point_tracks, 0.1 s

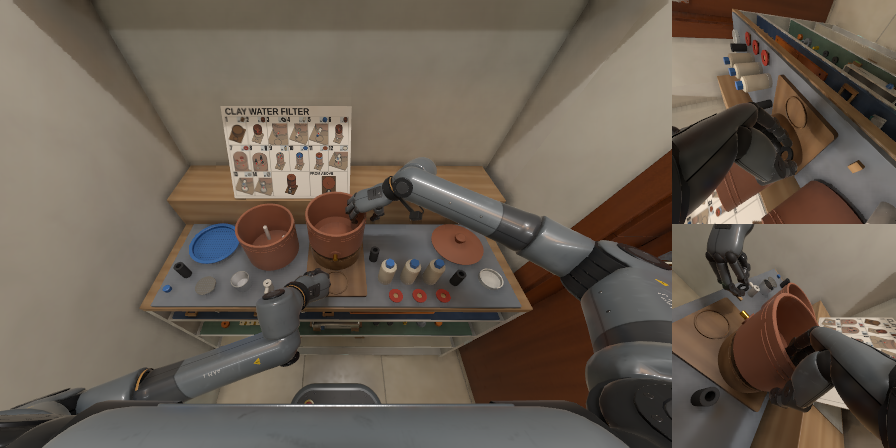R 88 -18 695, 0 43 90, -100 0 0, 36, tips 17 20 123, 26 73 125, 6 74 124, -15 73 121. L -79 160 651, -33 -14 93, -94 -1 -33, 20, tips 16 -26 124, 25 -61 124, 6 -64 125, -13 -42 57. Base. Head 0 50. Camera 712, 0 -64 -77
0: (368.6, 196.6, 0.586)
1: (372.4, 217.2, 0.695)
2: (354.2, 217.2, 0.695)
3: (0.017, 0.020, 0.123)
4: (0.026, 0.073, 0.125)
5: (0.006, 0.074, 0.124)
6: (-0.015, 0.073, 0.121)
10: (318.7, 296.4, 0.539)
11: (301.2, 278.6, 0.644)
12: (314.6, 277.5, 0.658)
13: (0.016, -0.026, 0.124)
14: (0.025, -0.061, 0.124)
15: (0.006, -0.064, 0.125)
16: (-0.013, -0.042, 0.057)
base: (0.000, 0.000, 0.000)
head: (0.000, 0.873)

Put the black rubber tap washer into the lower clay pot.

0: (368.7, 196.6, 0.586)
1: (372.4, 217.2, 0.695)
2: (354.2, 217.2, 0.695)
3: (0.017, 0.021, 0.123)
10: (322.3, 300.4, 0.540)
11: (307.2, 277.1, 0.646)
12: (315.6, 277.1, 0.655)
13: (0.017, -0.037, 0.121)
14: (0.024, -0.055, 0.123)
15: (0.006, -0.057, 0.123)
head: (0.003, 0.872)
